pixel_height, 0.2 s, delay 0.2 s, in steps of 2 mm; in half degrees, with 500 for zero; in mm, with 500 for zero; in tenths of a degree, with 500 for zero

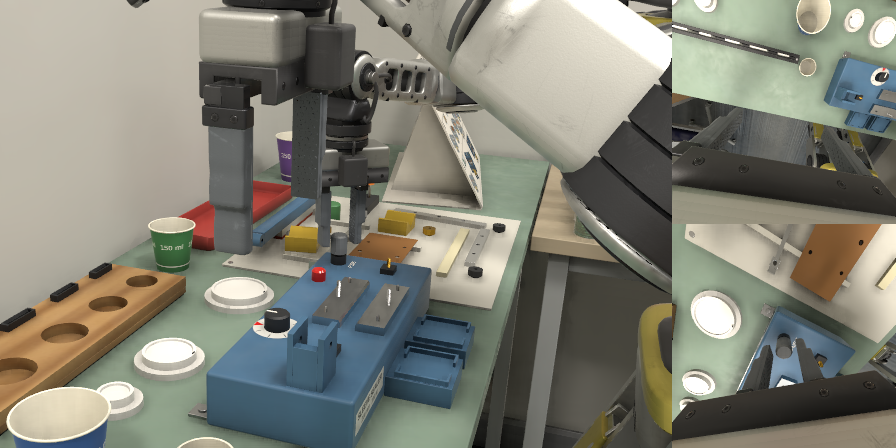R 18 342 968, 1 100 -1, 93 0 37, 33. L -34 149 477, 0 100 0, 31 0 95, 110. Base. Camera 1261, 1 32 95, 100 -4 0

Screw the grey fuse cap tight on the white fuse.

R339234460500442500500 L273202556 B500500500
